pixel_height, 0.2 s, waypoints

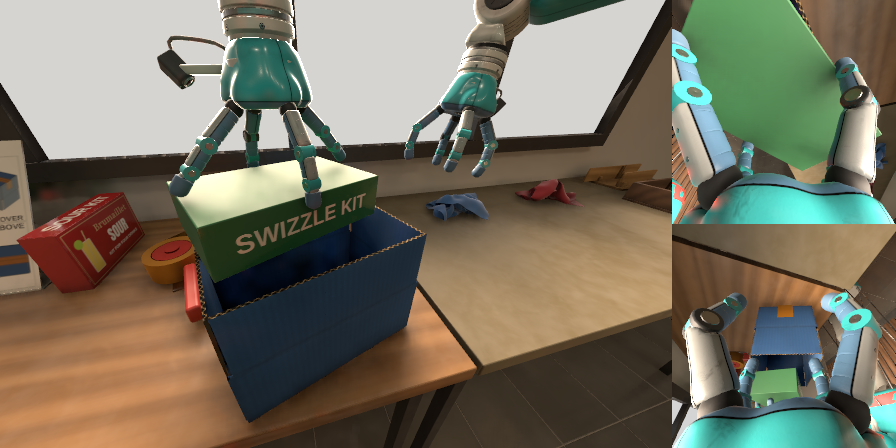R 185 101 389, -22 97 -13, -24 -18 -95, 100, tips 0 -57 123, 57 0 123, 0 56 123, -57 0 123. L -68 87 255, -1 100 0, -66 -1 75, 124, tips 0 70 124, 98 0 107, 0 -67 124, -97 0 107. Base. Head -16 30. Camera 346, 0 50 86, 100 0 0

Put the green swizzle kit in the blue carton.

R442160245500500500501t500499500i501500500m500500500r500500500 L288178259500510499485t500458502i500500500m500560493r499500500 B500500500
